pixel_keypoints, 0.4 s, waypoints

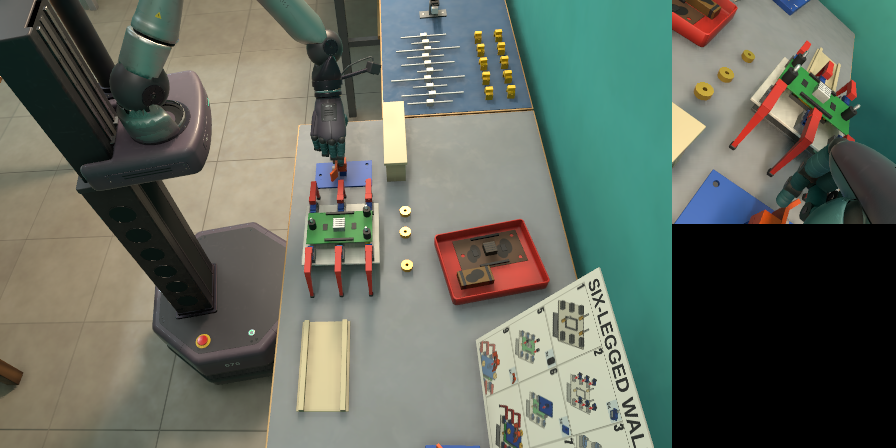R 11 -160 1218, 12 57 81, -3 82 -57, 16, tips 15 25 124, 16 69 126, 6 43 74, -10 40 66, -21 40 59. Base. Camera 972, -12 -57 -81

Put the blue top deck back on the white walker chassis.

R500350518505395518505416515t500498500i500502500m501499499r500500499l500500500 B500501500
